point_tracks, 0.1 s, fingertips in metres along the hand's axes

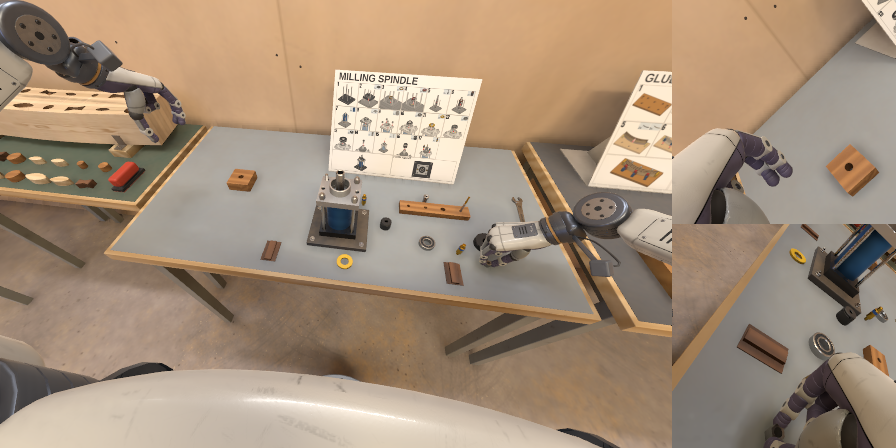R 385 95 599, 0 61 79, -97 -20 15, 1, tips 15 36 124, 16 59 125, 7 44 64, -10 41 57, -22 41 51. L -381 -217 536, 0 61 79, -30 75 -59, 61, tips 15 -9 124, 24 -84 125, 6 -85 125, -10 -40 66, -22 -39 60. Camera 549, 0 -61 -79
0: (517.8, 233.4, 0.504)
1: (493.0, 262.0, 0.597)
2: (484.3, 260.1, 0.600)
3 thumb: (0.015, 0.036, 0.124)
4 index: (0.016, 0.059, 0.125)
5 middle: (0.007, 0.044, 0.064)
6 ring: (-0.010, 0.041, 0.057)
7 little: (-0.022, 0.041, 0.051)
10: (128.5, 65.2, 0.441)
11: (151.5, 135.8, 0.512)
12: (177.3, 117.1, 0.559)
13 thumb: (0.015, -0.009, 0.124)
14 index: (0.024, -0.084, 0.125)
15 middle: (0.006, -0.085, 0.125)
16 ring: (-0.010, -0.040, 0.066)
17 little: (-0.022, -0.039, 0.060)

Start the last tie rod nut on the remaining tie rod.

0: (522.0, 229.3, 0.492)
1: (496.0, 259.1, 0.586)
2: (487.3, 257.3, 0.589)
3 thumb: (0.017, 0.048, 0.120)
4 index: (0.018, 0.046, 0.121)
5 middle: (0.007, 0.045, 0.063)
7 little: (-0.021, 0.041, 0.051)
10: (128.4, 65.2, 0.441)
11: (151.5, 135.7, 0.512)
12: (177.2, 117.2, 0.559)
13 thumb: (0.015, -0.008, 0.124)
14 index: (0.023, -0.085, 0.125)
15 middle: (0.007, -0.085, 0.125)
17 little: (-0.021, -0.039, 0.060)
